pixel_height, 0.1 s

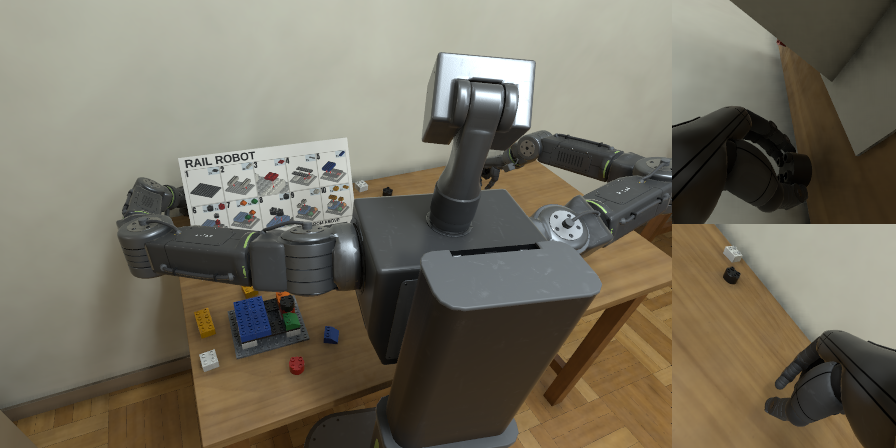R 466 683 1012, 0 100 -1, -57 0 82, 4, tips 13 27 105, 13 51 105, 6 36 62, -8 34 55, -18 33 50. L -368 753 935, -14 87 47, -82 17 -54, 27, tips 12 -17 105, 20 -57 106, 6 -57 105, -8 -34 56, -18 -33 50. Base. Camera 789, 3 64 76, 100 -4 0

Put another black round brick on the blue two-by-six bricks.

R483184106500500500499t500500500i499500500m499500500r500500500l500500500 L194203059500500500482t503472491i498513496m499512495r500500497l500500498 B500500500
